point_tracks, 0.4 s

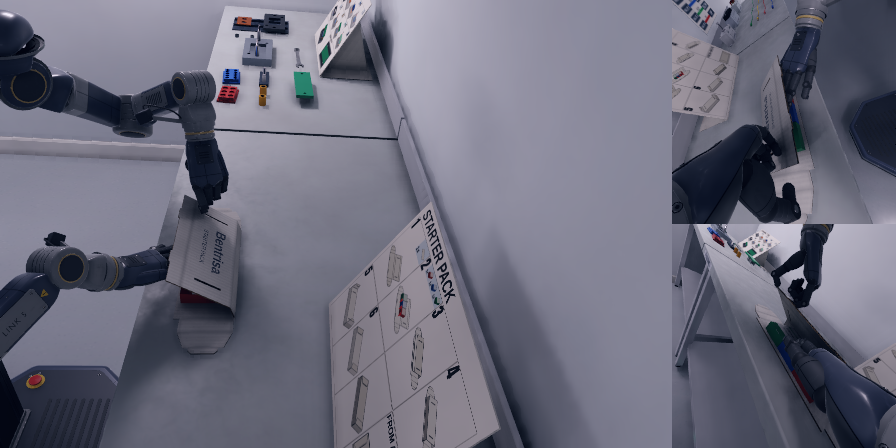R -346 129 1051, 8 65 75, 69 -58 43, 25, tips 55 104 74, 27 143 97, 3 144 111, -18 145 98, -40 123 85. L -292 -50 1161, -18 64 74, -36 -75 56, 26, tips 16 -18 107, 16 -75 108, 7 -43 75, -10 -40 67, -22 -39 60. Base. Camera 1634, 10 -78 -61
0: (133.9, 251.6, 0.961)
1: (146.4, 297.1, 1.042)
2: (165.6, 282.3, 1.061)
3: (0.055, 0.104, 0.074)
4: (0.027, 0.143, 0.097)
5: (0.003, 0.144, 0.111)
6: (-0.018, 0.145, 0.098)
7: (-0.040, 0.123, 0.085)
10: (197.9, 158.5, 1.072)
11: (195.9, 192.1, 1.174)
12: (200.7, 207.5, 1.148)
13: (0.016, -0.018, 0.107)
14: (0.016, -0.075, 0.108)
15: (0.007, -0.043, 0.075)
16: (-0.010, -0.040, 0.067)
17: (-0.022, -0.039, 0.060)
base: (0.000, 0.000, 0.000)

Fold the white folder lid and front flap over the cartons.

0: (96.1, 271.6, 0.896)
1: (105.8, 322.5, 0.969)
2: (128.1, 304.7, 0.995)
3: (0.056, 0.104, 0.075)
5: (0.004, 0.153, 0.102)
6: (-0.018, 0.145, 0.097)
10: (196.9, 162.6, 1.076)
11: (195.0, 195.4, 1.178)
12: (199.8, 211.2, 1.152)
13: (0.017, -0.019, 0.107)
14: (0.016, -0.076, 0.109)
15: (0.006, -0.044, 0.075)
16: (-0.010, -0.040, 0.066)
